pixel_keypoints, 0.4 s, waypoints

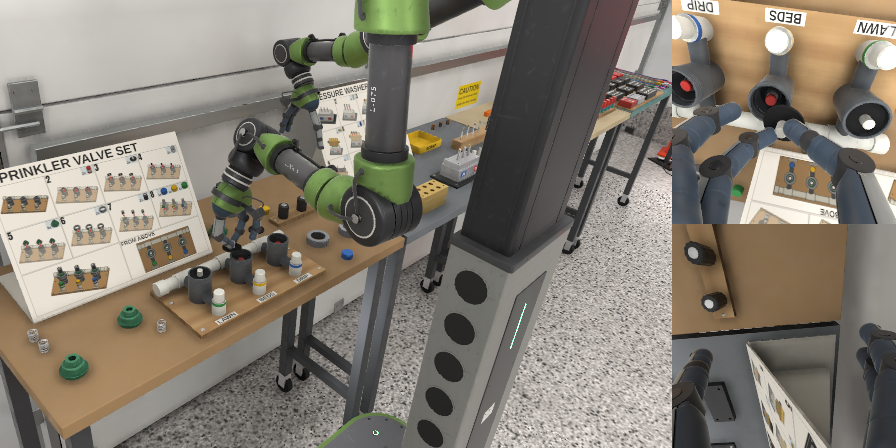R -98 -256 1648, -10 86 50, -73 -41 55, 126, tips 0 -75 146, 12 74 147, -12 74 147. L -221 37 1222, -9 77 63, -66 42 -62, 20, tips 0 8 145, 12 -45 147, -12 -13 148. Camera 792, 11 -86 -50

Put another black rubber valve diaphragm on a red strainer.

R469308500483380500449355500 L406460515402530518411522511t500494498i500501500m500510496
